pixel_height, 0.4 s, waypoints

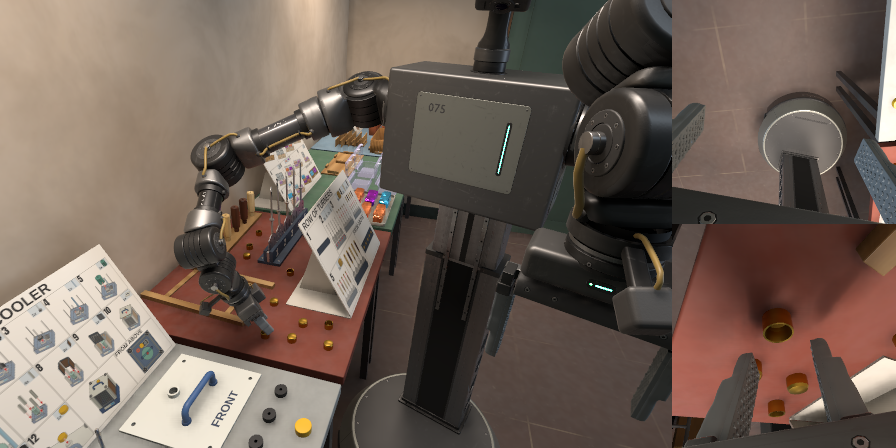R -156 702 775, 42 88 22, -45 -1 89, 39. L 215 281 260, 0 100 0, -83 0 56, 110. Camera 747, 2 47 88, 100 -3 0

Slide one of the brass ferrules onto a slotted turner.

R264330018 L562368465500500500500
